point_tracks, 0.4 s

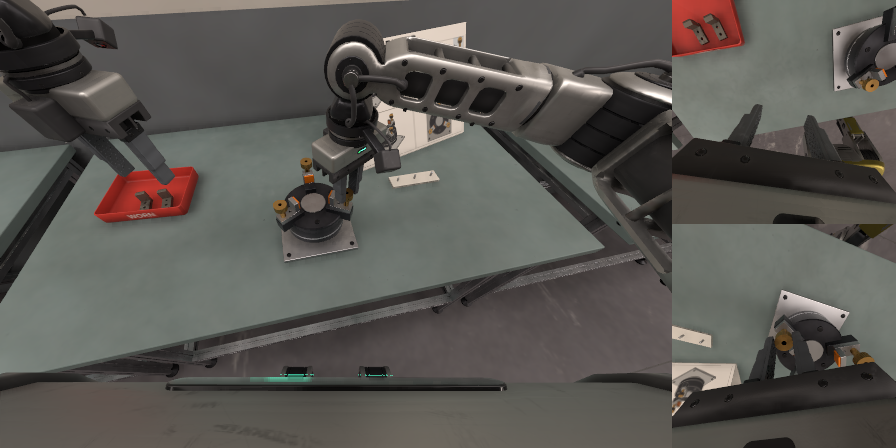R 21 -62 420, 0 56 83, -74 56 -38, 24. L -277 -77 321, 0 57 82, 97 20 -14, 60. Base. Head 0 55. Camera 1308, 0 -57 -82
0: (349.8, 133.0, 0.320)
1: (354.2, 184.4, 0.428)
2: (337.5, 196.1, 0.411)
10: (55.4, 76.0, 0.222)
11: (165.4, 173.7, 0.315)
12: (118.1, 164.7, 0.326)
base: (0.000, 0.000, 0.000)
head: (0.001, 0.961)

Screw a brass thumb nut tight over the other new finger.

0: (349.2, 133.1, 0.320)
1: (355.7, 189.6, 0.421)
2: (335.7, 190.8, 0.419)
